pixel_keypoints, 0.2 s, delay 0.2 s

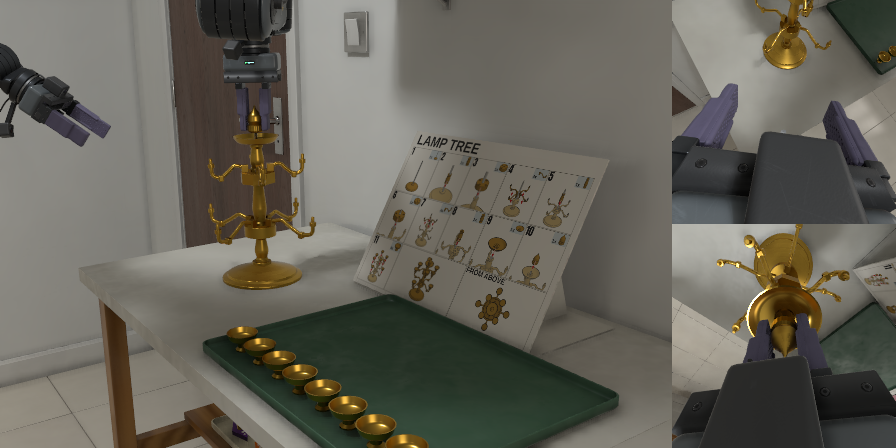R -145 -181 1372, 2 97 24, 100 0 -8, 27. L -450 -168 1406, 82 57 8, -7 25 -97, 94. Base. Camera 450, -2 -97 -25

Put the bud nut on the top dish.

R416249500413351500425350501 B500500500
